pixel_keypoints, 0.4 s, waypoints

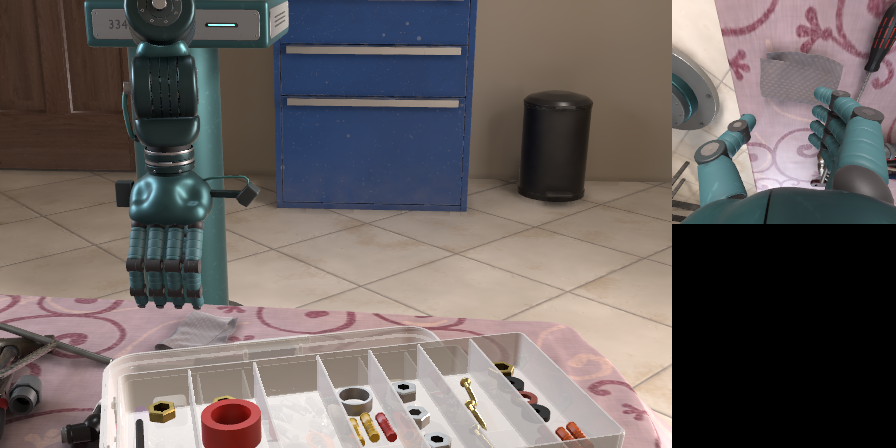R -202 73 1072, 0 95 31, -7 31 -95, 69, tips 0 -45 144, 35 42 147, 12 42 146, -12 42 147, -35 42 146. Camera 886, 0 -95 -31

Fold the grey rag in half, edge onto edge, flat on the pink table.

R316415492331535491313570494t500500500i500500500m500500500r500500500l500500500
